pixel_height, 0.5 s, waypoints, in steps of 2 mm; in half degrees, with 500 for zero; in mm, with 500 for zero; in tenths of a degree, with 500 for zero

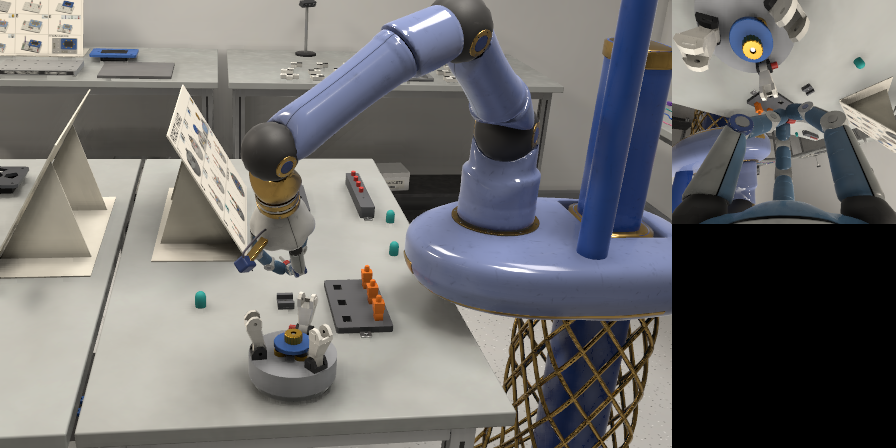R -47 525 1072, 9 87 49, -50 -38 78, 3, tips 0 -3 144, 11 4 145, -12 5 146. Base. Camera 1526, 2 39 92, 100 -4 0

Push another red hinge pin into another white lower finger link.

R267338471494525517497t500503499i489498495m511497495 B500500500
